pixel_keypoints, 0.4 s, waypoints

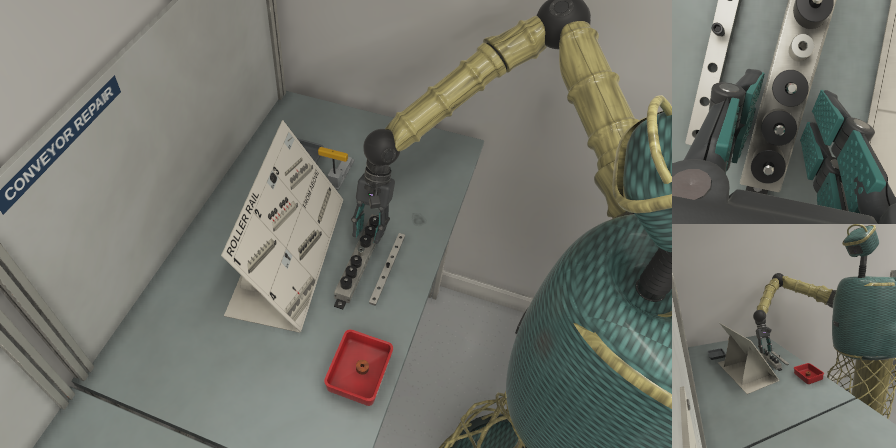R 84 15 1533, -10 84 54, -93 -28 26, 44. Base. Camera 2128, -2 -62 -78

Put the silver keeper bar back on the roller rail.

R540437479548506480520493482 B500500500
